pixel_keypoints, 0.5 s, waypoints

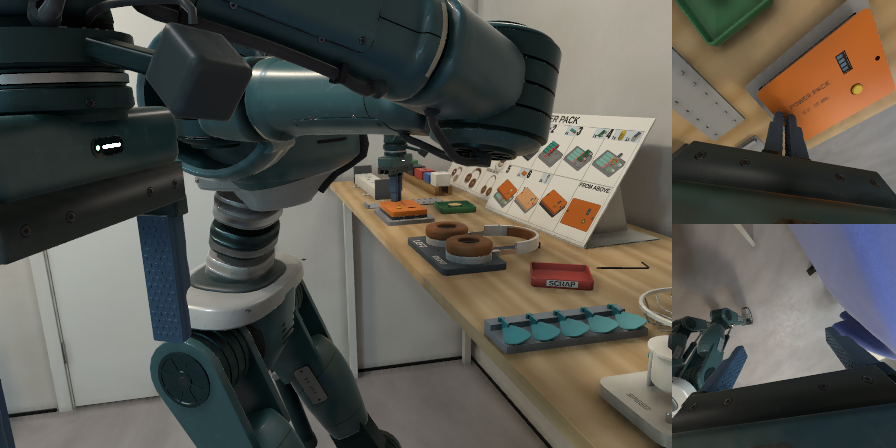R -113 70 251, 4 97 24, -28 25 -93, 110. L 173 -77 1523, 5 97 25, -64 22 -73, 5. Base. Camera 1200, -4 -97 -24

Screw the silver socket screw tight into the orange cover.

R220335500 L558396501556459505561458495
